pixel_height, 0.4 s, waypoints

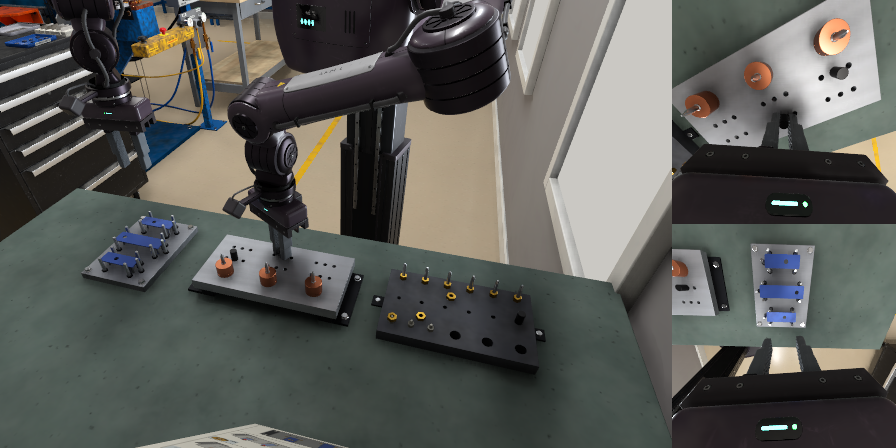R -389 388 697, 0 100 0, -99 0 16, 34. L -103 514 581, 0 100 0, -70 0 72, 12. Base. Camera 571, 0 61 79, 100 0 0

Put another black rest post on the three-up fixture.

R133160183500500500500 L281249056500500500515 B500500500
